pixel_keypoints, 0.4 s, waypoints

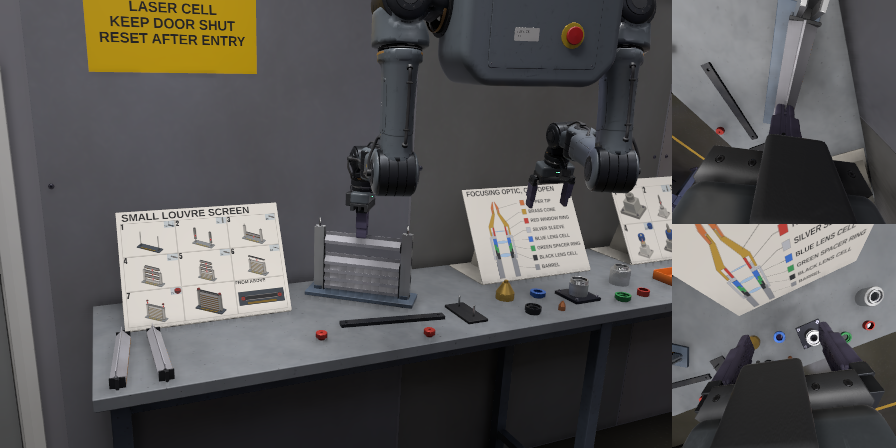R 612 -64 1728, -2 85 52, 99 -5 13, 94. L 72 26 1652, -3 97 26, 28 -24 93, 1. Base. Camera 643, 2 -97 -26

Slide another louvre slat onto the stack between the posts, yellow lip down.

R717410500690467500727464500 L526469505526530503525532508 B500500500
